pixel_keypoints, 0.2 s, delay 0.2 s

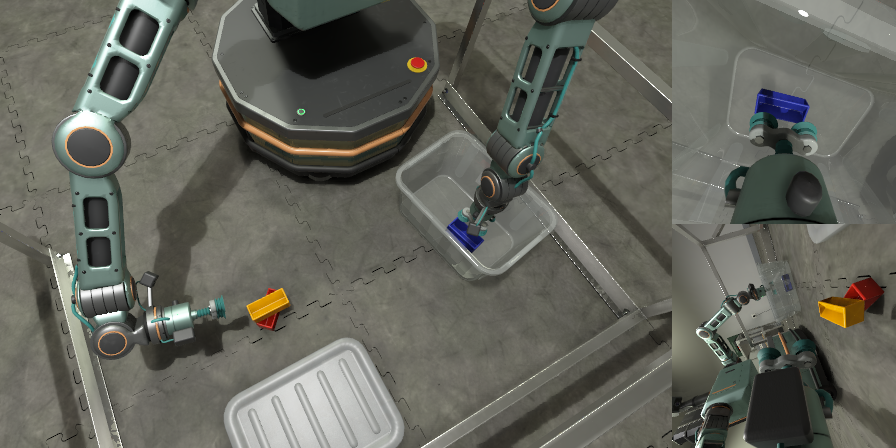R -217 161 777, 92 -19 33, -21 47 86, 40. L 324 -3 952, -2 42 91, -67 -68 30, 40. Camera 965, 1 -42 -91

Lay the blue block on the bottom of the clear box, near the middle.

R324648512388615505389629506 L653461500625484500644510500
